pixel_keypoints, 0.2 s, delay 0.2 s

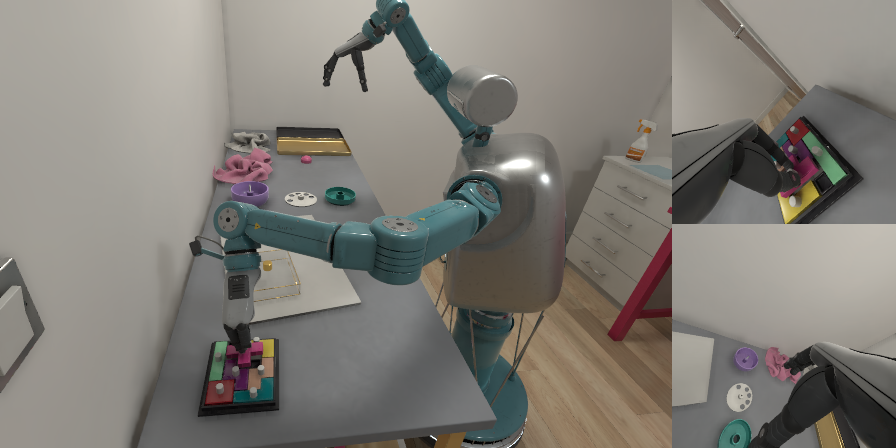R 26 -392 1043, -7 87 50, -91 -26 32, 96, tips 15 -12 123, 21 106 124, 4 106 125. L -170 215 674, 0 84 53, -16 -53 83, 1, tips 16 -34 125, 16 -56 127, 6 -44 68. Camera 584, 7 -87 -50

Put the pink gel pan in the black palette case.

L395605506405674500404683507t500494498i501505497m500500501
